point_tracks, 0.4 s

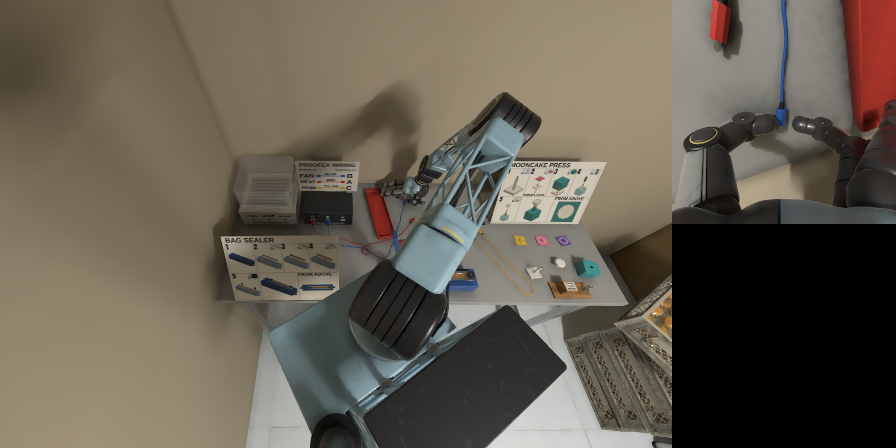R 348 -118 1352, -16 42 89, -93 -38 1, 20, tips 0 -23 158, 30 125 157, 0 20 160, -30 125 157. Base. Head -32 57. Camera 1094, 0 -54 -84
0: (414.4, 186.7, 1.244)
1: (407.9, 201.0, 1.352)
2: (400.6, 198.0, 1.352)
3: (0.000, -0.023, 0.158)
4: (0.030, 0.125, 0.157)
5: (0.000, 0.020, 0.160)
6: (-0.030, 0.125, 0.157)
base: (0.000, 0.000, 0.000)
head: (-0.551, 1.000)

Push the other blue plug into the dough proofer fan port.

0: (413.9, 187.8, 1.251)
1: (407.5, 201.9, 1.358)
2: (400.2, 199.0, 1.358)
4: (0.030, 0.124, 0.156)
5: (0.000, 0.021, 0.160)
